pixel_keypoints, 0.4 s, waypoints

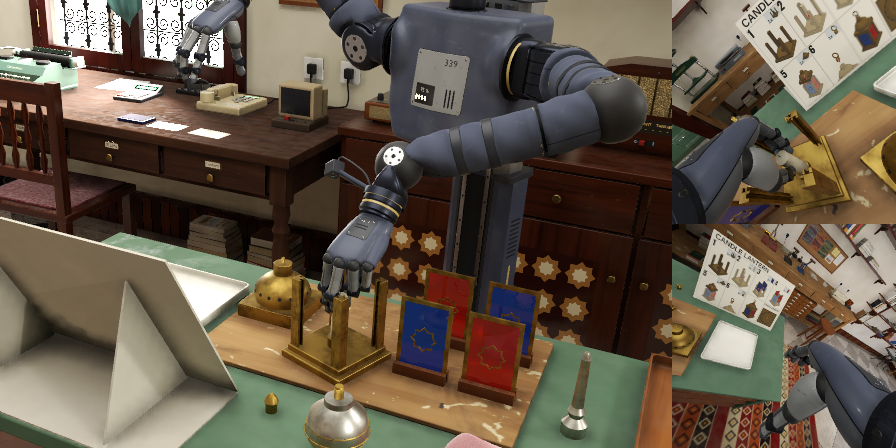R -221 -279 1434, -4 93 37, -69 24 -68, 96, tips 15 -12 123, 21 106 124, 4 106 125, -13 107 122, -28 104 102. L 6 116 1149, -10 93 35, 53 -24 81, 15, tips 14 -30 124, 24 -61 126, 6 -60 125, -10 -43 56, -22 -41 51. Base. Camera 1433, 4 -93 -37

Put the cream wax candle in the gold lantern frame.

R380173500405268500355278500 L513476491511585493497597490t500501500i500497500m500497500r500501500l501501500 B500500500
